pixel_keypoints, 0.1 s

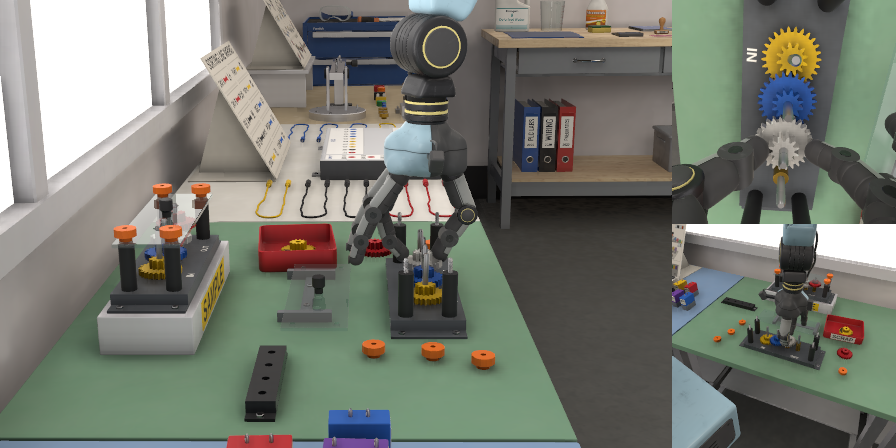R 121 30 1336, 0 97 26, -100 0 -2, 31, tips 0 -25 176, 30 94 177, 0 29 178, -30 96 176. Base. Camera 462, -1 -96 -27

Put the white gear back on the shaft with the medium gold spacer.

R587405500598530500572530500t500504498i500508496m500490497r500507496 B500500500
